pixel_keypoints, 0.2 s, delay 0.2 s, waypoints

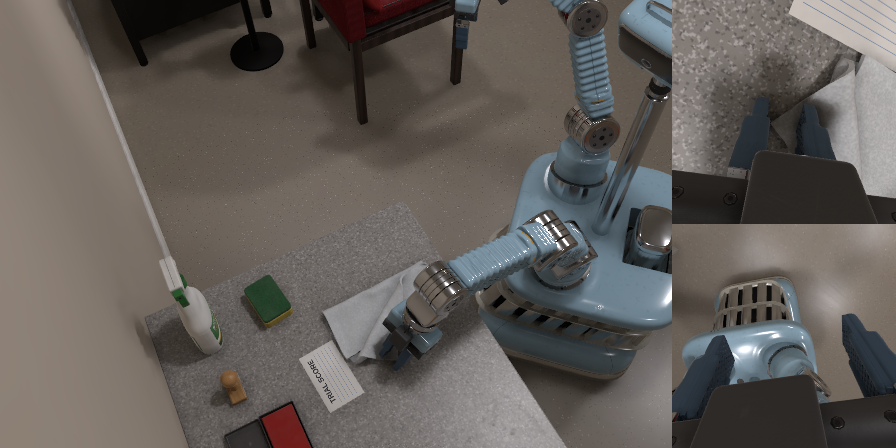R 333 -494 1748, 10 54 84, 34 -81 48, 94. L 111 256 1327, -30 66 69, -68 -66 32, 26. Camera 2188, -10 -54 -84

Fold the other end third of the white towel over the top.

R632153501623233501634188501 L577641501547682501560702503
